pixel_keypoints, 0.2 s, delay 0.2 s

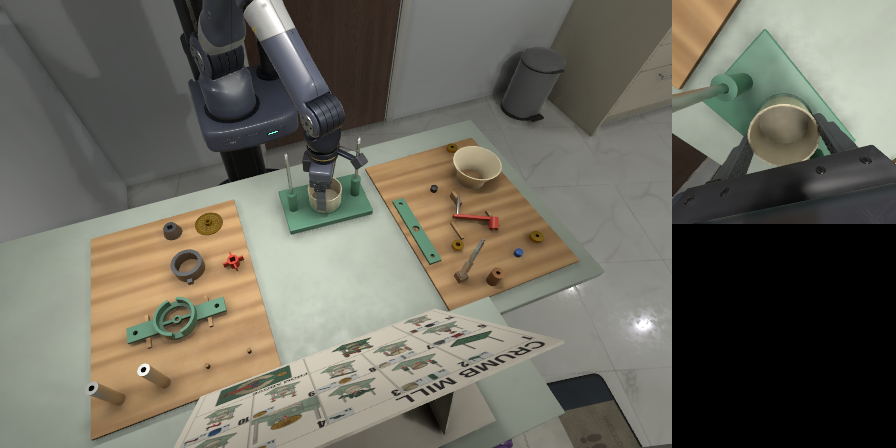R -27 -79 895, 0 58 82, -13 81 -57, 81. Base. Camera 1582, 0 -58 -82

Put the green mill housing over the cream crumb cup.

R487397501491424507484479495 B500500500
